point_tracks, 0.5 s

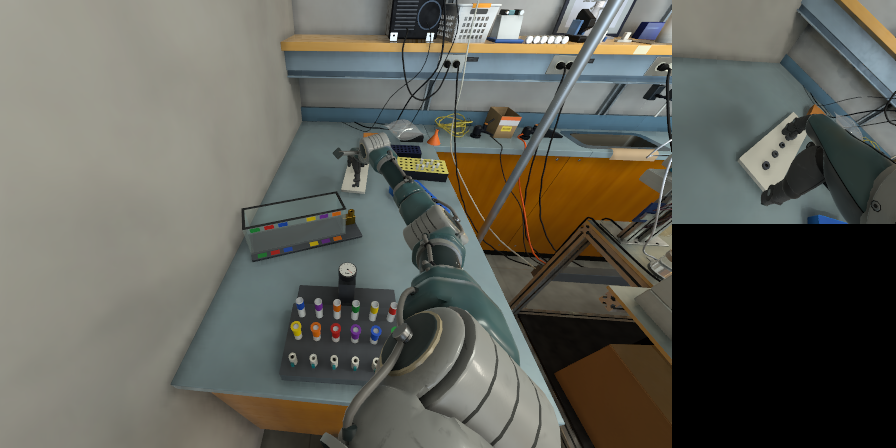R 68 -191 905, -4 56 83, -17 -82 55, 91, tips 15 -7 124, 23 97 126, 6 101 125, -10 40 66, -22 39 60. Base. Head -52 43. Camera 563, 0 -73 -68
0: (357.0, 145.2, 0.806)
1: (356.5, 182.6, 0.874)
2: (350.1, 161.7, 0.935)
3: (0.015, -0.007, 0.124)
4: (0.023, 0.097, 0.126)
5: (0.006, 0.101, 0.125)
6: (-0.010, 0.040, 0.066)
7: (-0.022, 0.039, 0.060)
base: (0.000, 0.000, 0.000)
head: (-0.908, 0.743)

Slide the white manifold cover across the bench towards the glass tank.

0: (357.5, 158.5, 0.838)
1: (355.8, 189.8, 0.917)
2: (352.0, 176.2, 0.957)
3: (0.015, 0.013, 0.125)
4: (0.024, 0.081, 0.126)
5: (0.006, 0.081, 0.125)
7: (-0.021, 0.039, 0.060)
